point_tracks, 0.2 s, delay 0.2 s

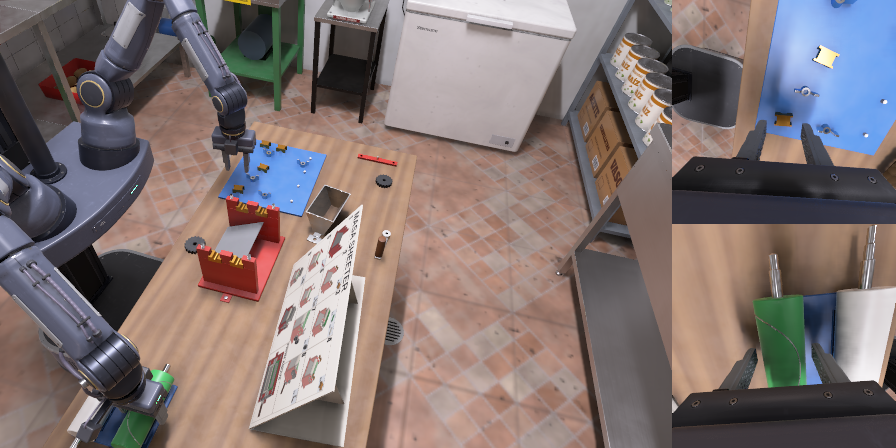R -376 366 857, -8 67 74, -97 -23 10, 70. L -287 -167 1279, -8 67 73, 99 11 1, 44. Base. Camera 933, 8 -67 -73
0: (126.0, 386.0, 0.769)
1: (163.9, 416.7, 0.853)
2: (121.3, 404.1, 0.862)
10: (232.7, 131.6, 1.191)
11: (247.5, 166.9, 1.279)
12: (225.5, 164.5, 1.279)
base: (0.000, 0.000, 0.000)

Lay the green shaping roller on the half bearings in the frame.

0: (126.1, 385.6, 0.769)
1: (154.4, 413.6, 0.855)
2: (130.8, 406.6, 0.860)
10: (232.5, 131.7, 1.191)
11: (247.4, 166.9, 1.279)
12: (225.4, 164.5, 1.278)
